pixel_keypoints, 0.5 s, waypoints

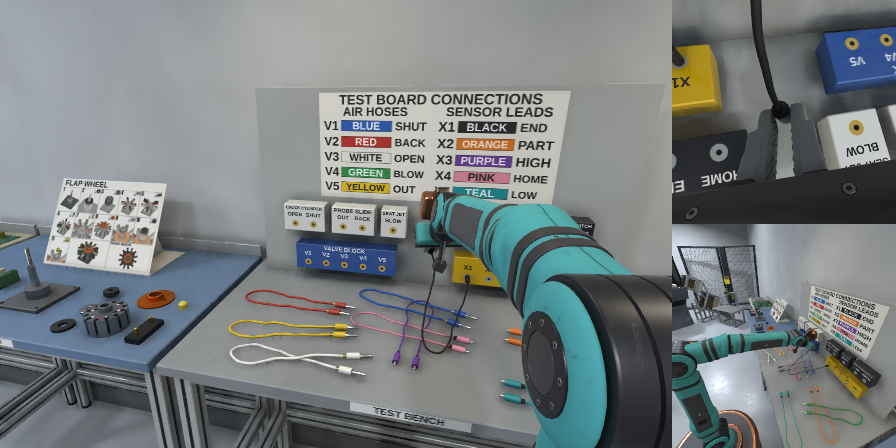R 239 59 1012, -1 35 94, -100 1 -1, 13. Base. Camera 563, -1 -95 -33

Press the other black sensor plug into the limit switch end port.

R645502472641528471632527476
